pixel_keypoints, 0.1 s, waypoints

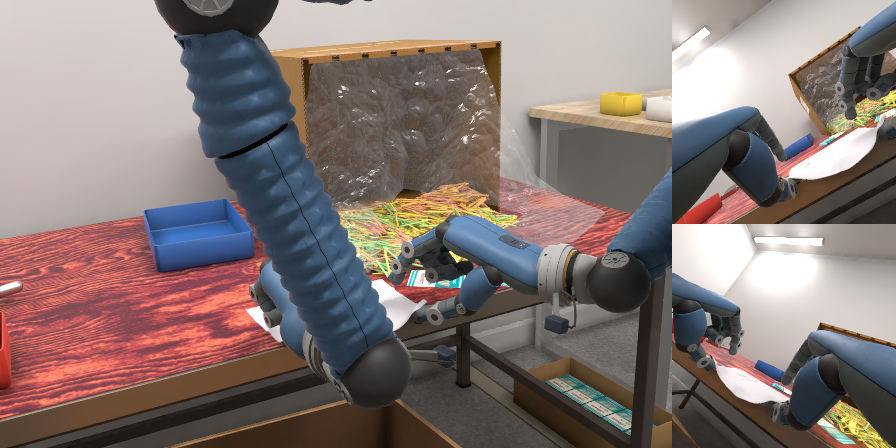R 124 110 1113, -61 52 59, -51 -83 21, 24, tips 27 40 198, 28 110 200, 11 70 120, -19 64 107. L -61 143 1035, -28 43 86, 31 89 -34, 24, tips 27 -40 198, 28 -110 200, 11 -70 119, -19 -65 107. Camera 473, -6 -96 -29

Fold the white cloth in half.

R630548500583618500570589499t499505500i500494500m500499499r500500500 L481603499463662500456627498t499496500i500506500m500500500r500500500
